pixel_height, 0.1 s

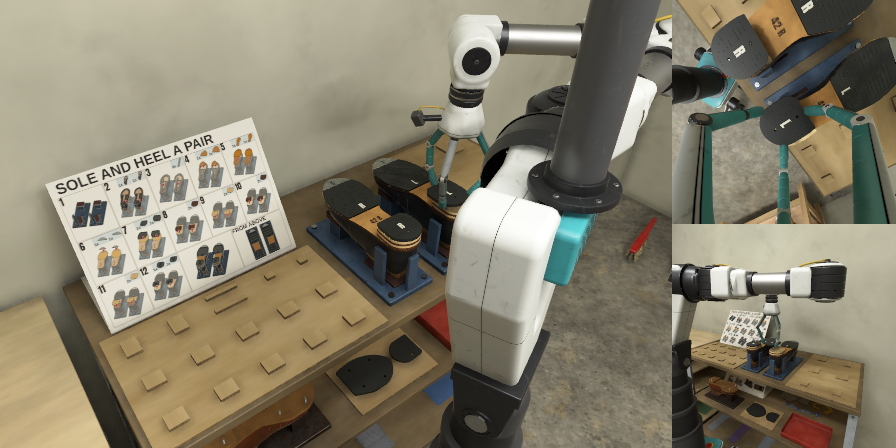R 225 644 909, -1 100 2, 44 -2 90, 69, tips 0 -40 199, 36 21 199, -36 21 199. Base. Camera 823, 0 62 78, 100 0 0

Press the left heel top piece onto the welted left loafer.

R458192168500500500485t500517497i477487495m524486494 B500500500
